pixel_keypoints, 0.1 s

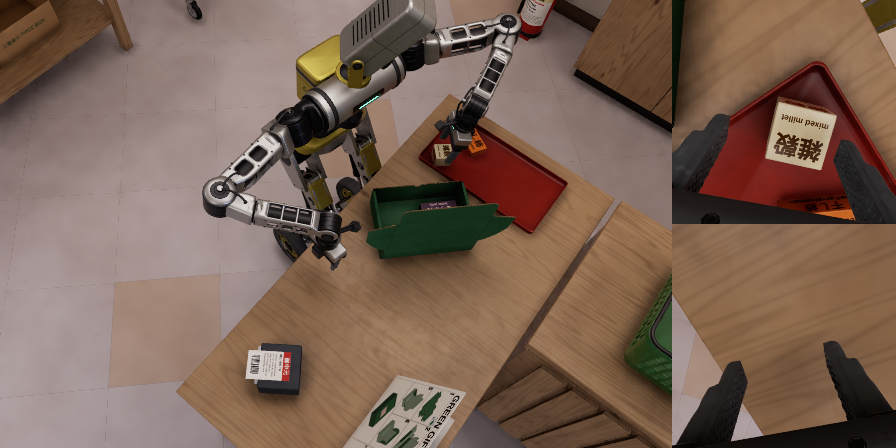R -28 97 1712, -5 44 90, 64 70 -31, 60. L 351 -241 1869, -24 45 86, -8 -89 45, 82. Base. Camera 2448, 5 -44 -90

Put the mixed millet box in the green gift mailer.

R491523500481534500498563500 L624351509606364508611403509 B500500500
